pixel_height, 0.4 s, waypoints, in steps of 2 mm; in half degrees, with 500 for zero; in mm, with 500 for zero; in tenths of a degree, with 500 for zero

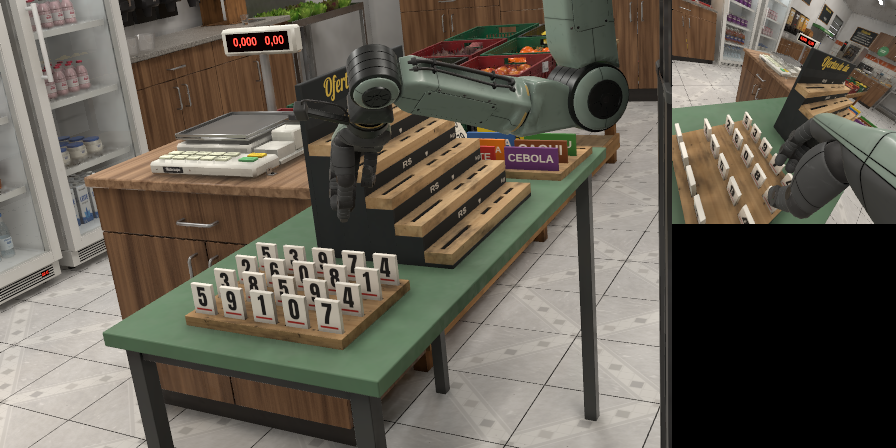R -41 416 1322, -20 98 2, -2 -2 100, 30, tips 20 32 149, 30 80 150, 8 81 149, -13 48 80. Base. Camera 1391, -4 32 95, 99 13 0

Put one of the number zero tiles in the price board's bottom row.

R351235476497513513501t500500500i500500500m500500500r500501500
